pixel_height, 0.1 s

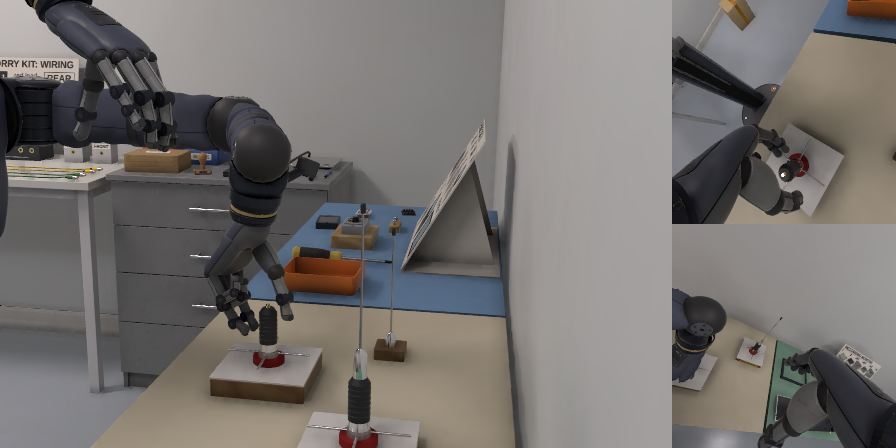R -222 102 836, 0 100 0, 89 0 -45, 96, tips 15 -12 123, 21 106 124, 4 106 125, -13 107 122, -28 104 102. L -89 361 992, 35 90 -24, 74 -43 -52, 56, tips 15 -10 125, 23 -80 125, 6 -82 126, -10 -40 66, -21 -39 60. Camera 450, 0 23 97, 100 -1 0

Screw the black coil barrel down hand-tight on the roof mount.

R123132349 L263317089499446501484t500489500i500505500m500505500r500500500l501500499
